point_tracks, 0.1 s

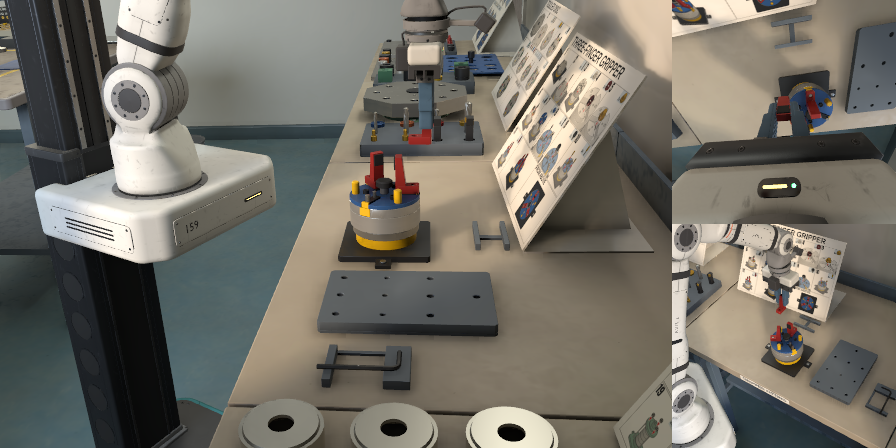R 141 -164 1085, 5 92 39, -18 40 -90, 17. Base. Camera 468, -5 -92 -39
0: (425.5, 39.1, 1.038)
1: (426.3, 114.7, 1.102)
2: (424.8, 121.0, 1.068)
base: (0.000, 0.000, 0.000)

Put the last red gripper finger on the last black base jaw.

0: (410.9, 36.9, 1.021)
1: (409.8, 114.9, 1.080)
2: (413.6, 119.3, 1.054)
